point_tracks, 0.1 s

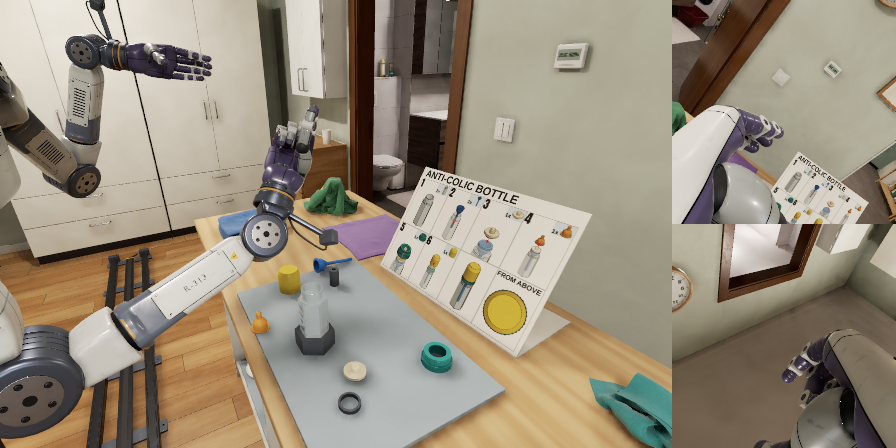R -39 -182 599, 31 -89 -32, 1 -34 94, 38, tips 15 10 125, 15 83 125, 6 44 75, -9 40 66, -22 39 59. L -342 -371 821, 85 37 -37, -50 36 -78, 96, tips 15 12 123, 21 -106 124, 4 -106 125, -13 -107 122, -28 -104 102. Base. Camera 525, -3 -91 -40
0: (292.0, 180.7, 0.637)
1: (310.3, 114.5, 0.571)
2: (312.8, 112.7, 0.626)
3: (0.015, 0.010, 0.125)
4: (0.015, 0.083, 0.125)
5: (0.006, 0.044, 0.075)
6: (-0.009, 0.040, 0.066)
7: (-0.022, 0.039, 0.059)
10: (150.7, 50.1, 0.865)
11: (163.1, 60.7, 0.775)
12: (205.4, 60.2, 0.866)
13: (0.015, 0.012, 0.123)
14: (0.021, -0.106, 0.124)
15: (0.004, -0.106, 0.125)
16: (-0.013, -0.107, 0.122)
17: (-0.028, -0.104, 0.102)
base: (0.000, 0.000, 0.000)

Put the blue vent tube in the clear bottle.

0: (269.3, 176.4, 0.684)
1: (311.8, 132.9, 0.626)
2: (309.8, 125.0, 0.676)
3: (0.015, 0.011, 0.125)
5: (0.006, 0.043, 0.074)
6: (-0.009, 0.040, 0.067)
10: (150.7, 50.2, 0.865)
11: (163.1, 60.7, 0.775)
12: (205.3, 60.2, 0.866)
